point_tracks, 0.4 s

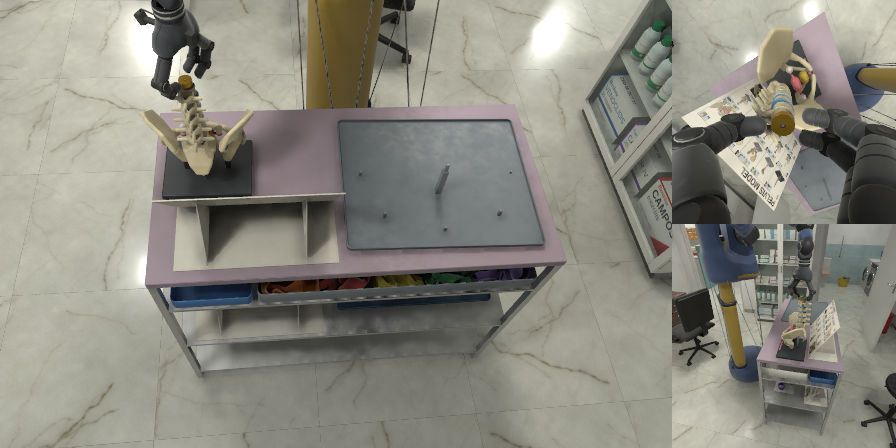R -329 -312 1213, -6 50 86, 47 -75 47, 40, tips 0 -32 158, 15 30 160, -15 30 160. Base. Camera 2159, 6 -50 -86
0: (174.6, 37.1, 1.110)
1: (176.5, 89.2, 1.199)
2: (192.8, 72.0, 1.227)
3: (0.000, -0.032, 0.158)
4: (0.015, 0.030, 0.160)
5: (-0.015, 0.030, 0.160)
base: (0.000, 0.000, 0.000)

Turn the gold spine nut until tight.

0: (173.6, 37.2, 1.110)
1: (186.5, 90.6, 1.199)
2: (181.8, 70.9, 1.227)
4: (0.015, 0.031, 0.160)
5: (-0.015, 0.031, 0.160)
